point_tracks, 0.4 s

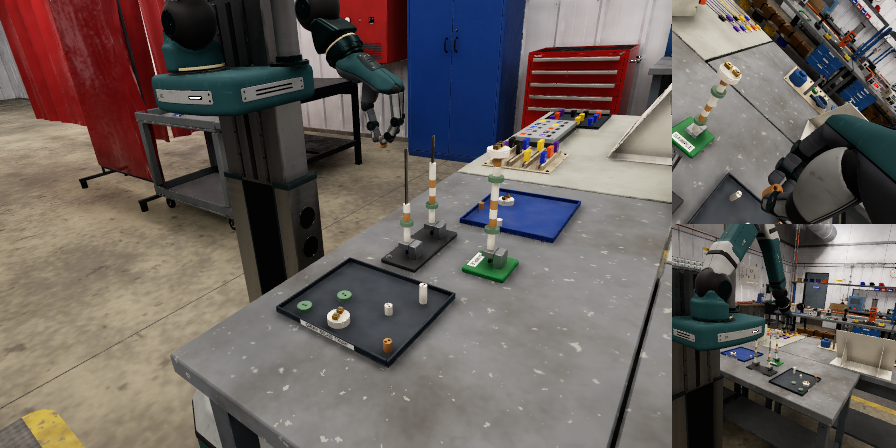R 81 -155 748, 8 91 41, 77 21 -61, 6, tips 15 35 125, 21 58 125, 4 55 125. Base. Camera 473, -8 -91 -42
0: (379.5, 60.3, 0.699)
1: (375.6, 133.1, 0.756)
2: (388.2, 134.4, 0.740)
3: (0.015, 0.035, 0.125)
4: (0.021, 0.058, 0.125)
5: (0.004, 0.055, 0.125)
base: (0.000, 0.000, 0.000)

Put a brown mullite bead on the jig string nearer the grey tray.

0: (391.2, 59.5, 0.730)
1: (387.8, 129.3, 0.787)
2: (397.5, 130.2, 0.776)
3: (0.015, 0.040, 0.123)
4: (0.020, 0.054, 0.124)
5: (0.004, 0.053, 0.124)
